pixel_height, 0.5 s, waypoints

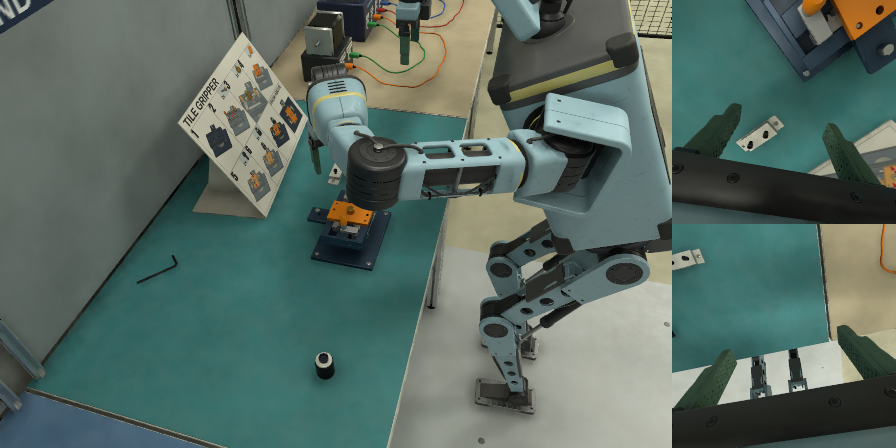R 137 625 1227, 0 100 0, 30 0 95, 110. L -51 774 983, 1 100 0, -93 0 -37, 89. Base. Camera 880, -5 70 71, 100 7 0

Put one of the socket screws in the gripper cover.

R409046256500500500500 L333156063500459501435 B499500500
